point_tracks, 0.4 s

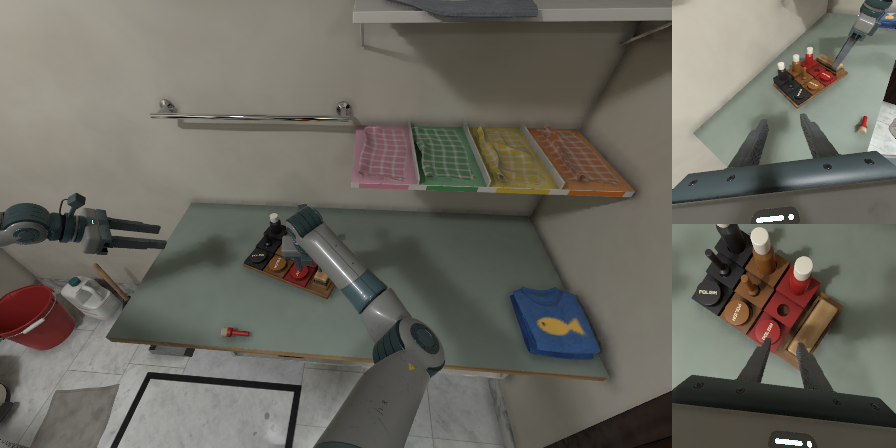R -77 130 928, -3 49 87, 100 1 3, 48. L -494 35 855, 64 14 75, 57 57 -59, 60. Base. Camera 834, -3 -71 -71
0: (307.3, 249.7, 0.823)
1: (298.0, 266.2, 0.927)
2: (320.6, 266.2, 0.929)
10: (104.4, 230.6, 0.765)
11: (160.0, 244.6, 0.831)
12: (153.4, 227.5, 0.879)
base: (0.000, 0.000, 0.000)

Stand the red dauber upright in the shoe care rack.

0: (299.4, 259.3, 0.803)
1: (286.3, 276.8, 0.899)
2: (308.8, 271.6, 0.917)
10: (104.4, 230.5, 0.765)
11: (160.0, 244.5, 0.831)
12: (153.4, 227.4, 0.879)
